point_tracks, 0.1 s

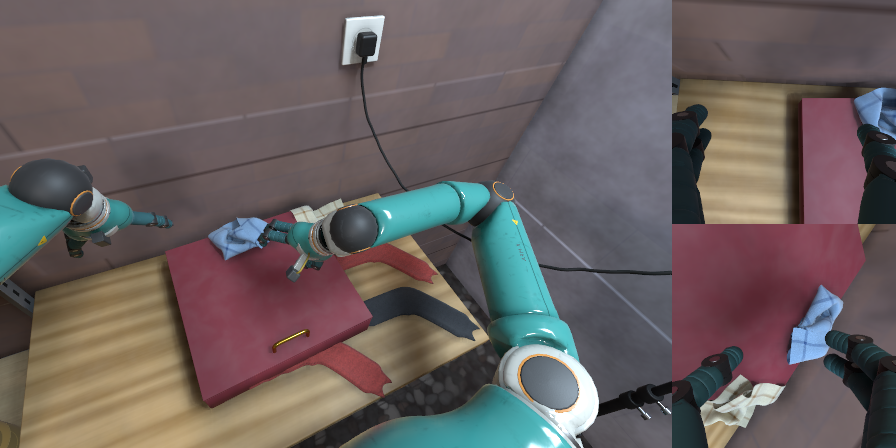R -106 54 676, -56 20 80, -72 -60 -36, 72, tips 0 -45 146, 12 44 147, -12 44 147. L -388 19 594, -27 25 93, 90 -28 34, 126, tips 0 75 145, 12 -74 147, -12 -74 147. Base. Camera 1447, 8 -65 -75
0: (313.3, 240.1, 0.580)
1: (300.5, 261.6, 0.693)
2: (266.0, 236.3, 0.660)
3: (0.000, -0.045, 0.146)
4: (0.012, 0.044, 0.147)
5: (-0.012, 0.044, 0.147)
10: (93.9, 216.0, 0.482)
11: (164.7, 222.4, 0.618)
12: (74.4, 245.7, 0.569)
13: (0.000, 0.075, 0.145)
14: (0.012, -0.074, 0.147)
15: (-0.012, -0.074, 0.147)
base: (0.000, 0.000, 0.000)

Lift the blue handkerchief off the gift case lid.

0: (310.8, 244.6, 0.595)
1: (293.8, 260.3, 0.706)
2: (267.6, 234.1, 0.677)
3: (0.000, -0.040, 0.146)
4: (0.012, 0.037, 0.147)
5: (-0.012, 0.037, 0.147)
10: (94.0, 216.0, 0.482)
11: (164.7, 222.4, 0.618)
12: (74.5, 245.7, 0.569)
